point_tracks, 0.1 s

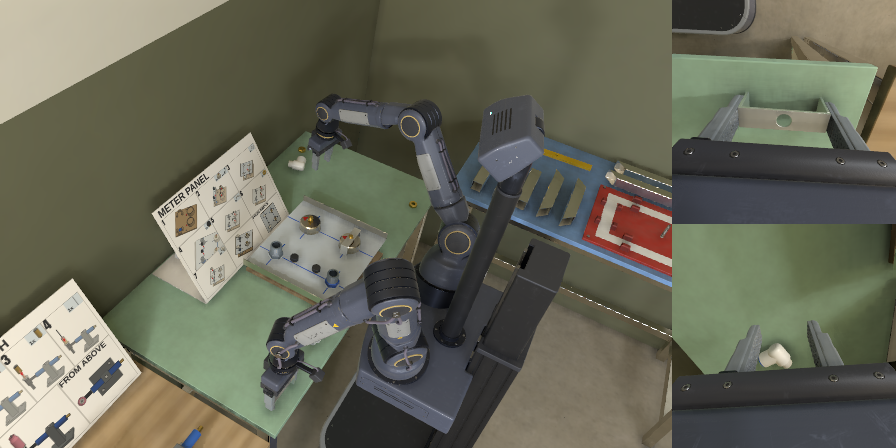R -48 -203 1873, -14 63 76, -64 53 -55, 50. L -132 402 1391, -10 71 70, -52 56 -64, 85. Base. Camera 1296, 10 -70 -70
0: (324.9, 133.2, 1.782)
1: (327.2, 155.9, 1.893)
2: (313.2, 165.9, 1.854)
10: (282.3, 362.6, 1.307)
11: (267.6, 405.8, 1.357)
12: (292.6, 373.4, 1.425)
base: (0.000, 0.000, 0.000)

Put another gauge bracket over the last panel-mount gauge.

0: (321.8, 126.6, 1.829)
1: (322.2, 147.5, 1.943)
2: (307.8, 156.6, 1.905)
10: (282.4, 362.6, 1.307)
11: (268.9, 404.2, 1.361)
12: (291.5, 374.9, 1.422)
